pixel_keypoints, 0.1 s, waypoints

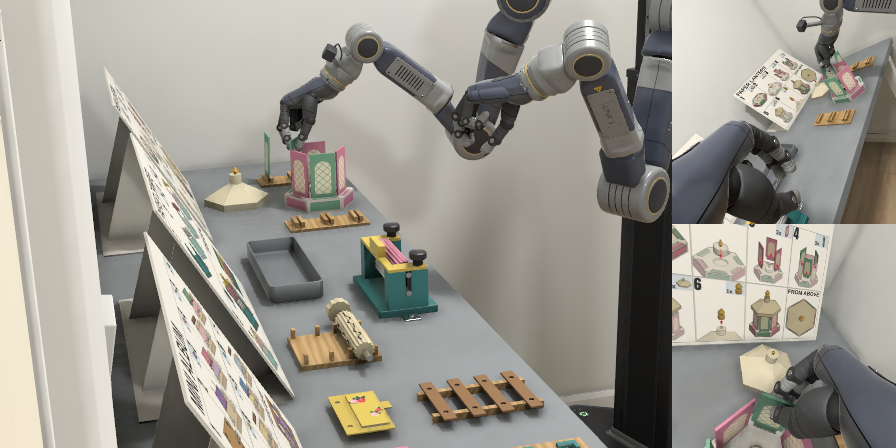R -80 -157 2187, -11 99 2, -93 -11 36, 0, tips 15 40 125, 24 53 126, 7 54 125, -10 42 58, -22 42 52. L 224 -129 1766, -26 85 46, 82 44 -37, 16, tips 15 -31 125, 23 -63 126, 7 -62 125, -10 -40 66, -21 -39 59. Base. Camera 630, -4 -95 -30

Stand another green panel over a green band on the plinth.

R466295501463386501454385501t502510497i498494498m500496498r500499501l500500500 L663273500651385500628369501t500500500i500500500m500500500r500500500l501500499 B500500500
